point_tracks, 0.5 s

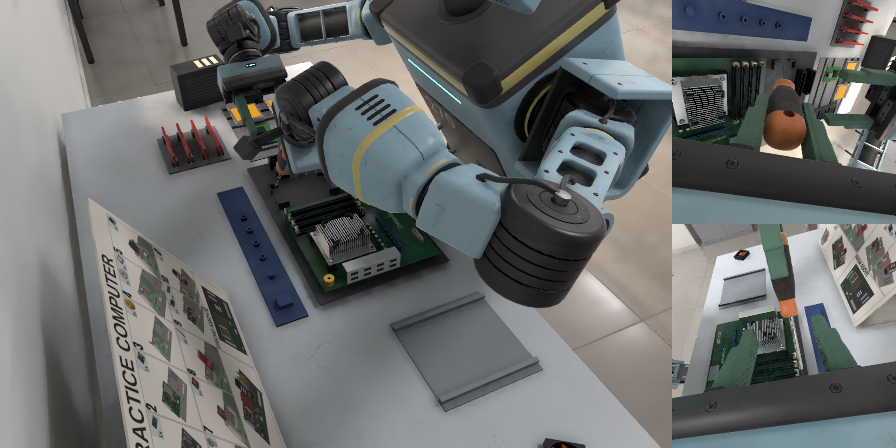R -109 -168 952, 37 87 -32, -91 28 -29, 56. L -73 -106 879, -22 21 95, -27 -95 15, 31. Base. Camera 732, -2 -75 -66
0: (247.0, 67.2, 0.990)
1: (291.1, 118.0, 0.963)
2: (248.5, 128.4, 0.941)
10: (300.9, 125.8, 0.765)
11: (283.7, 139.5, 0.882)
12: (292.2, 170.4, 0.875)
base: (0.000, 0.000, 0.000)

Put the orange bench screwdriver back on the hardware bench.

0: (245.5, 65.4, 0.975)
1: (288.5, 116.5, 0.944)
2: (247.7, 126.0, 0.923)
10: (301.2, 143.3, 0.778)
11: (282.6, 152.7, 0.893)
12: (286.1, 164.9, 0.893)
